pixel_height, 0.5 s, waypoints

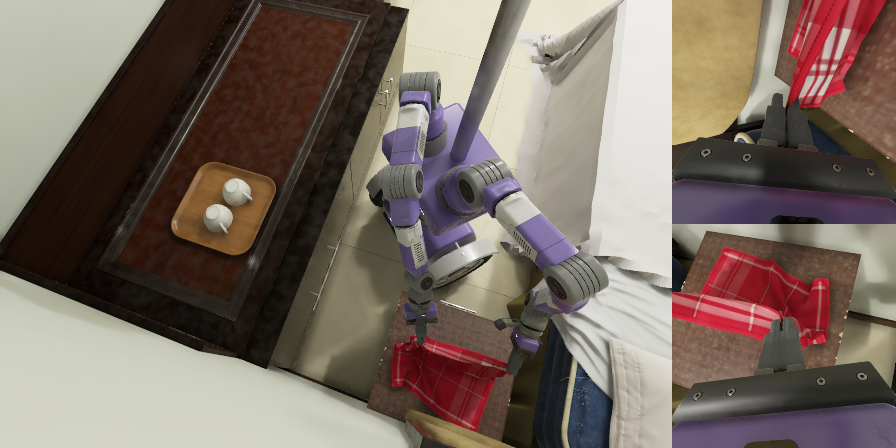R 159 1323 132, 5 72 -69, -100 0 -8, 2. L 421 1313 40, -29 58 -76, 15 81 56, 6. Camera 1478, -8 93 37, 100 8 0

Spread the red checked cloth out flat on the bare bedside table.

R425310062526493502499 L506337059518463496494
